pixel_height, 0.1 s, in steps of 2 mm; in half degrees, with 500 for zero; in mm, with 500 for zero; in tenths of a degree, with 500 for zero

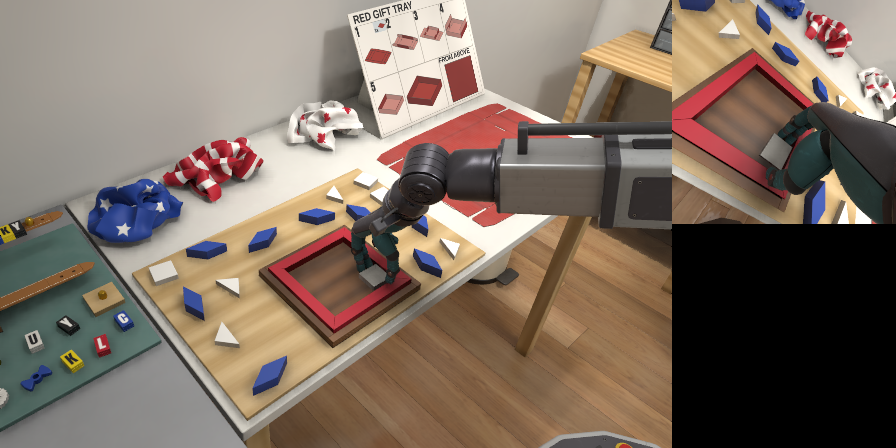R 98 651 664, 17 97 -20, -63 26 73, 46, tips 15 17 123, 24 78 123, 6 78 123, -9 31 75, -18 31 67. Base. Camera 1492, 3 64 77, 100 -4 0

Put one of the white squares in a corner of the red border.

R379272420500500500499t500500500r500501502l500500502
